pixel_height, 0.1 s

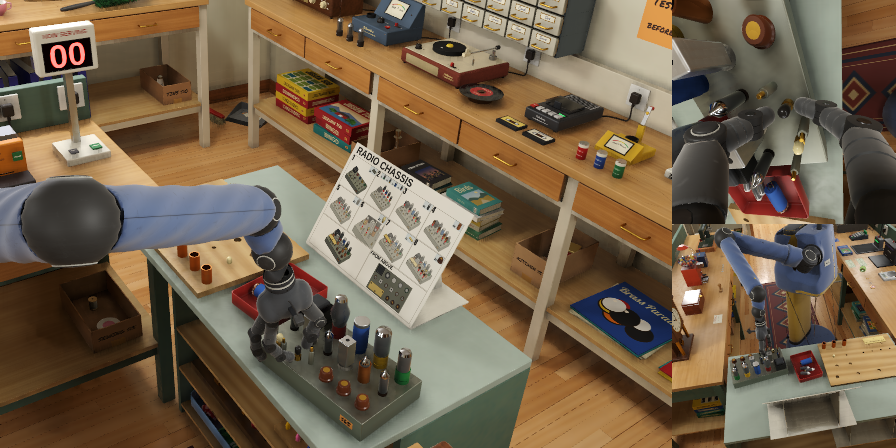R -15 1045 1187, 20 97 13, -90 23 -36, 46, tips 0 -22 177, 15 21 178, -15 72 178. Base. Camera 1127, 3 53 85, 100 -6 0

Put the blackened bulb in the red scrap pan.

R296344081499526500499t500500500i500499500m500500500 B500500500
